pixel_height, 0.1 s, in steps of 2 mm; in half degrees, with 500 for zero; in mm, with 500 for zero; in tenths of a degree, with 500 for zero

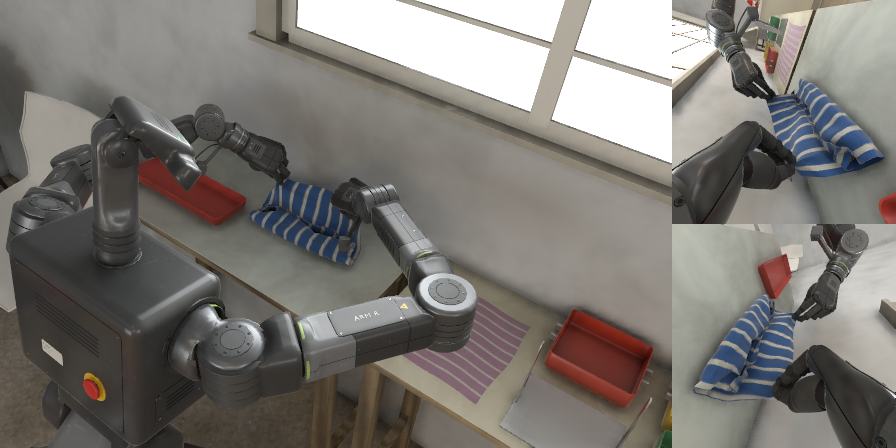R 104 870 1084, 32 80 51, -78 -8 62, 0, tips 15 42 125, 23 45 124, 7 50 127, -10 43 56, -22 42 50. L -79 870 1213, 39 80 46, -83 9 56, 0, tips 18 -42 125, 25 -52 126, 6 -47 125, -11 -43 56, -22 -42 50. Base. Camera 1757, 4 64 77, 100 -7 0

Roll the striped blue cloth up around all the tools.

R352214447504500497500t500510497i499497498m499492496r500500500l500500500 L276176446504500497501t499488496i497510496m499505497r500500500l500500500 B500500500
